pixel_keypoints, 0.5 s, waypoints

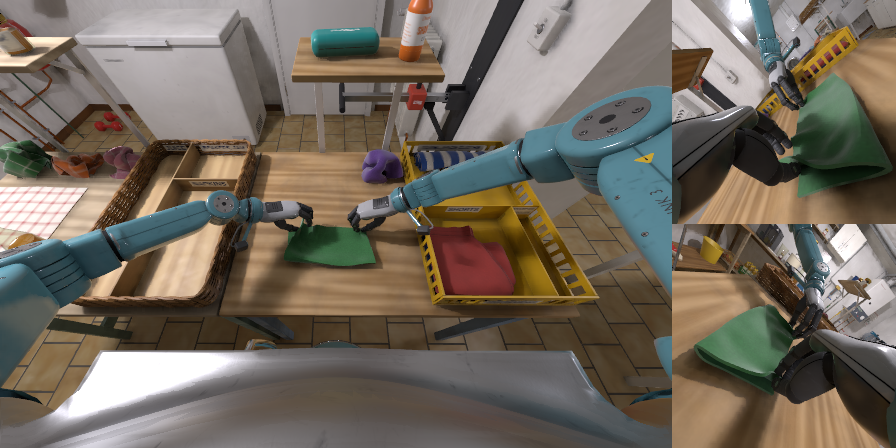R 75 13 657, -20 51 83, -98 -17 -13, 3, tips 16 41 122, 21 57 124, 4 60 124. L -99 4 656, 34 39 85, -87 47 13, 24, tips 15 -27 124, 21 -66 125, 4 -66 125. Base. Head 0 57. Camera 582, 0 -54 -84

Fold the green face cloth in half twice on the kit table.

R544470503528506500524505501t500506499i500494499m500497500 L441474500458506499468498501t500494500i500506500m500507500 B500500500
